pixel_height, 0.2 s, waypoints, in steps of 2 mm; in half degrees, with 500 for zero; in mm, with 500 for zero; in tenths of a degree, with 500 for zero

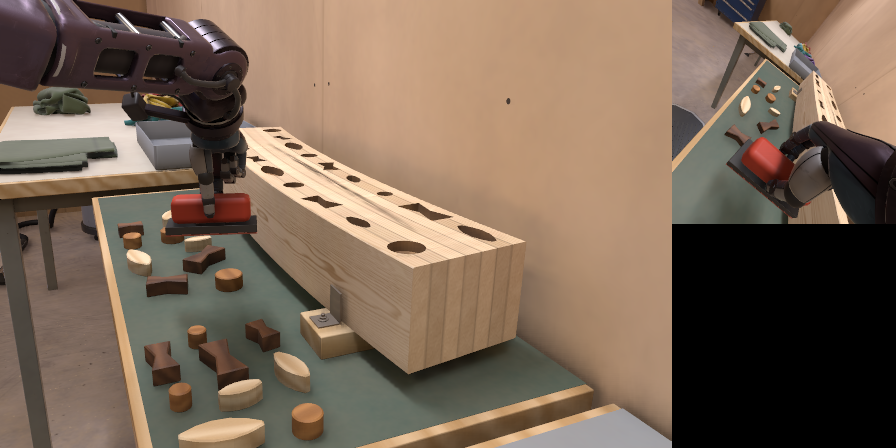R -153 211 725, 0 100 -1, -13 1 99, 26, tips 13 21 104, 20 59 105, 5 59 105, -8 36 47, -18 35 43. Base. Camera 1126, 0 31 95, 100 -1 0

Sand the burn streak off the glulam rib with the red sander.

R242169478500537500485t504534485i498481494m500482493r500500500l501499501 B500500500
